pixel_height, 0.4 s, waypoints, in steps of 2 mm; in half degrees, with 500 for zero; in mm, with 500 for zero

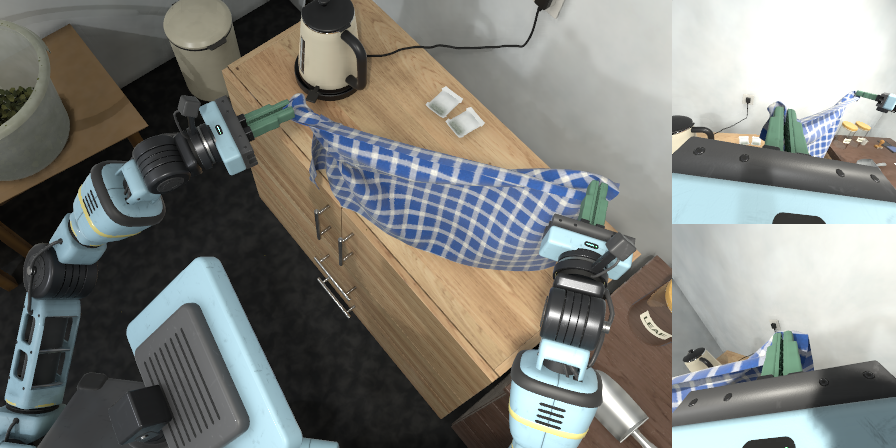R 368 796 396, 35 9 93, 94 0 -35, 2. L -94 799 544, 90 -4 44, 44 0 -90, 4. Camera 1767, -2 92 40, 100 2 0

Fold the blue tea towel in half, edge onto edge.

R596191486500500500498 L284110484500500500496
